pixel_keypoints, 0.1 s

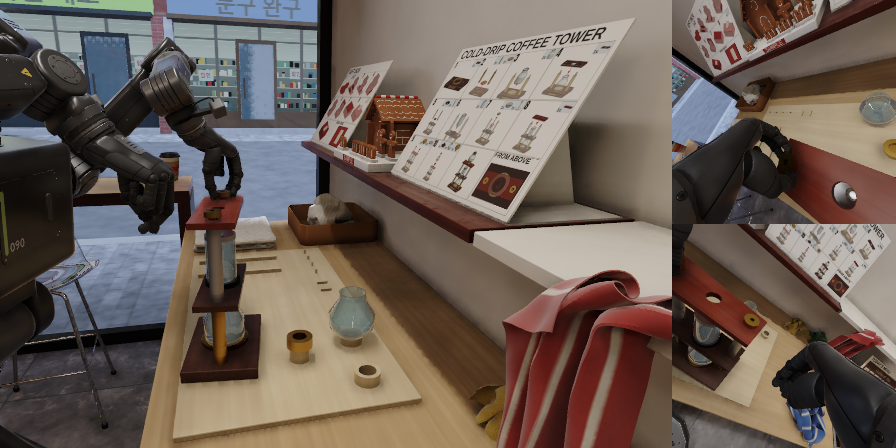R -272 4 659, -2 96 27, 99 -3 16, 0, tips 15 52 119, 24 48 125, 5 39 118, -10 43 56, -22 41 51. L -233 -67 923, -2 96 27, -51 22 -83, 26, tips 14 -25 124, 24 -67 125, 6 -65 126, -10 -40 66, -21 -39 60. Base. Camera 1281, 2 -96 -27

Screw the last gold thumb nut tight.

R307380499308503500322502500t506526482i493481490m500494496r500500500l500500500 L383362499380453502393447499t500501500i500504500m500506500l501500499 B500500500
